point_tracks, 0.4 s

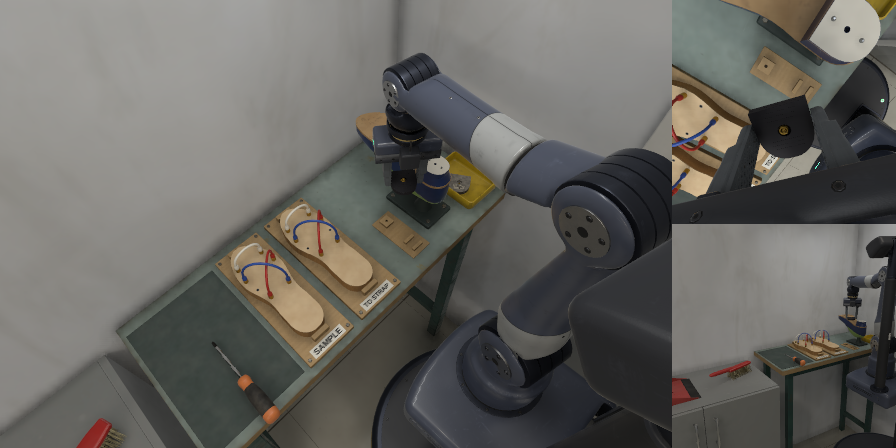R 126 -88 866, 7 52 85, 100 -9 -3, 49. Base. Camera 884, -7 -55 -83
0: (406.5, 131.4, 0.764)
1: (384.3, 177.6, 0.867)
2: (421.1, 174.2, 0.865)
base: (0.000, 0.000, 0.000)

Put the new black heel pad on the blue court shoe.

0: (417.7, 118.5, 0.765)
1: (397.7, 170.0, 0.862)
2: (427.1, 161.3, 0.868)
